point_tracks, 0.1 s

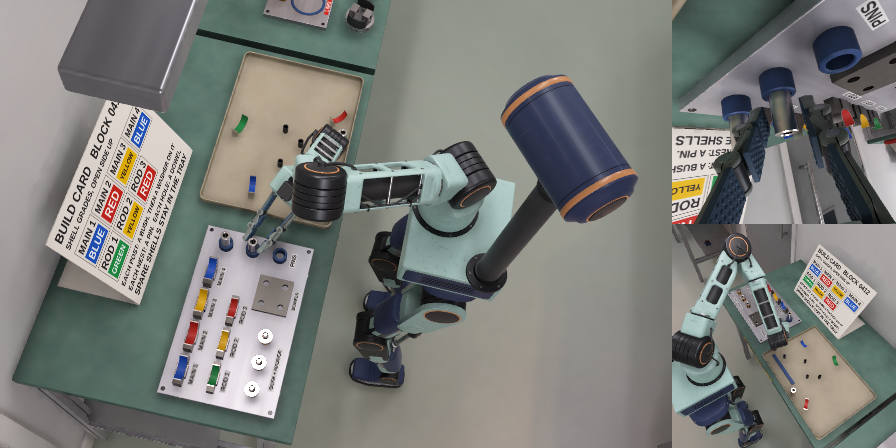R -180 34 1704, -59 75 28, 73 65 -21, 33. Base. Camera 1641, 10 -42 -90
0: (286.9, 198.2, 1.670)
1: (249.0, 230.2, 1.710)
2: (265.1, 245.3, 1.699)
base: (0.000, 0.000, 0.000)

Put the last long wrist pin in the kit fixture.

0: (287.8, 193.9, 1.653)
1: (249.6, 226.5, 1.694)
2: (266.0, 241.6, 1.682)
